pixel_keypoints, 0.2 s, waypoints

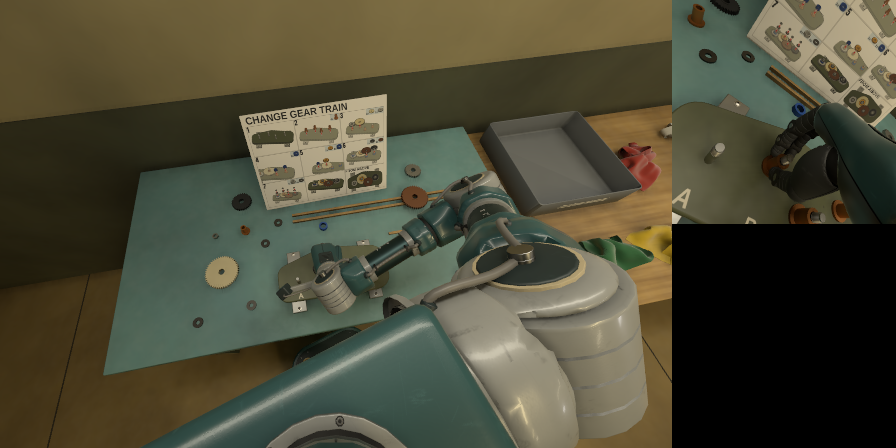R -41 120 732, -2 41 91, -18 -90 40, 10, tips 15 33 124, 24 57 125, 6 58 124, -10 43 56, -22 42 51. Base. Camera 1616, 0 -45 -90

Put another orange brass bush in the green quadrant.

R483542502485571499484552504t500500499i500501500m500501500r500500500l501500500 B500500500
